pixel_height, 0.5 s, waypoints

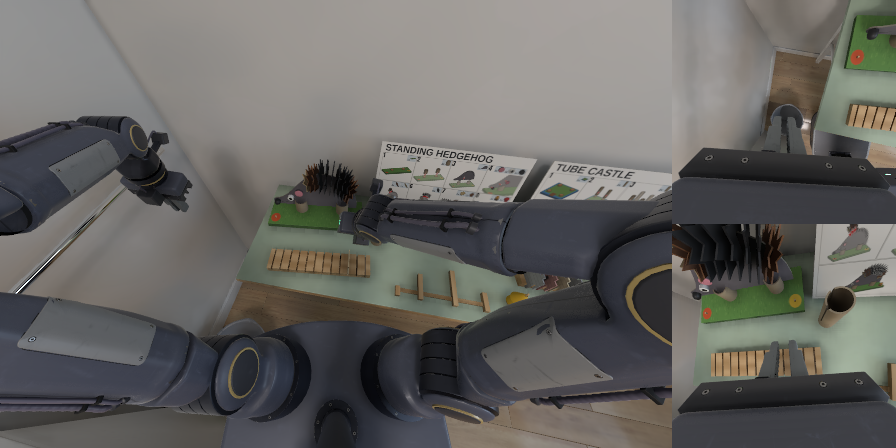R 51 512 347, -12 86 49, 98 17 -6, 13. L -400 442 371, -12 98 16, 99 14 -8, 7. Base. Head 0 54. Camera 682, 0 81 58, 100 0 0

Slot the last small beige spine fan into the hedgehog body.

R349249120501502481500 L179205239500500500501 B500500500 E500500
